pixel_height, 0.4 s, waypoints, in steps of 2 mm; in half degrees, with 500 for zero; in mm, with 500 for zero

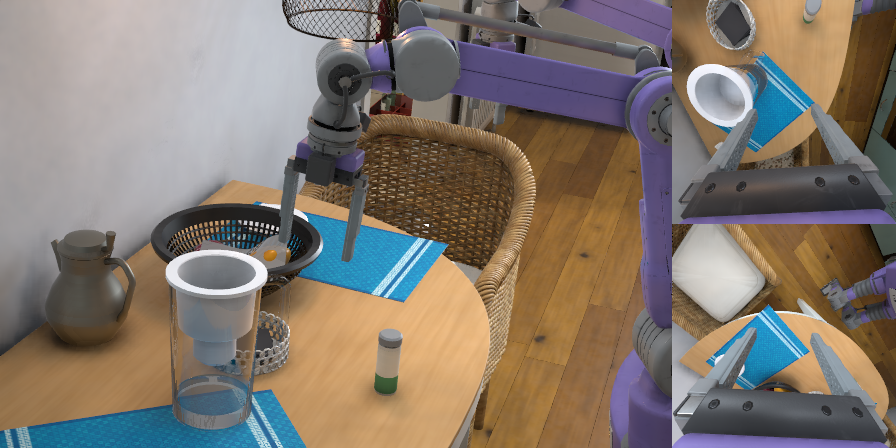R 326 635 2002, 0 100 0, 39 0 -92, 80. L 17 628 1354, -8 100 1, 94 8 -35, 79. Camera 1680, 3 41 91, 100 -7 0

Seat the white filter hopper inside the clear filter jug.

done
